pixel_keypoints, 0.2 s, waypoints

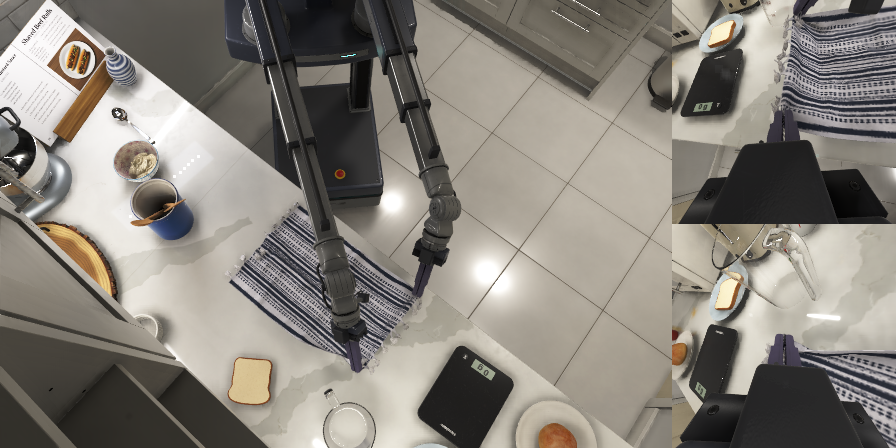R 50 354 1224, 18 91 38, -76 -12 63, 2. L 213 176 1287, -21 90 38, -85 -36 38, 2. Camera 1343, 0 -34 -94

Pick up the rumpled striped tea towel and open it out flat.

R511651500526714494511706506 L593538500572593503588604496
